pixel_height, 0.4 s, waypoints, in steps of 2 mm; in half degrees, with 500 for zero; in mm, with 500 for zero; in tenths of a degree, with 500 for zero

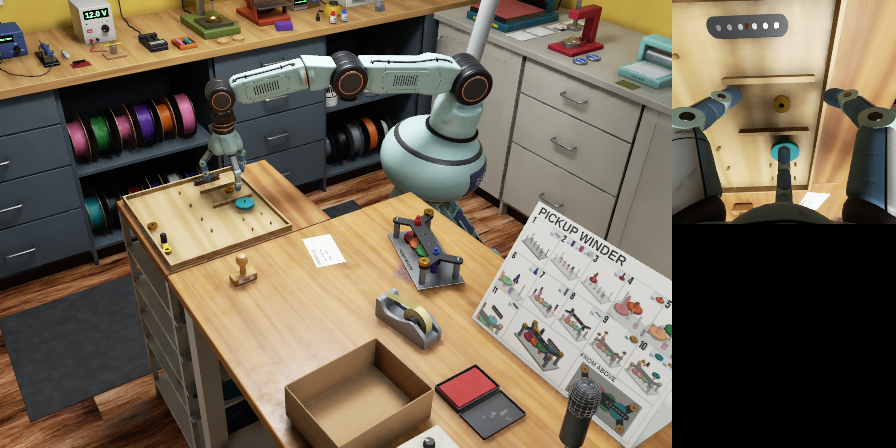R -298 966 1661, 1 100 1, 100 -2 2, 101, tips 0 -60 147, 50 29 147, -50 29 147. Base. Camera 1824, 0 56 83, 100 -1 0

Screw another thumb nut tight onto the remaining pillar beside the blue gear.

R228180422500500500470t500511500i484491500m515491500 B500500500
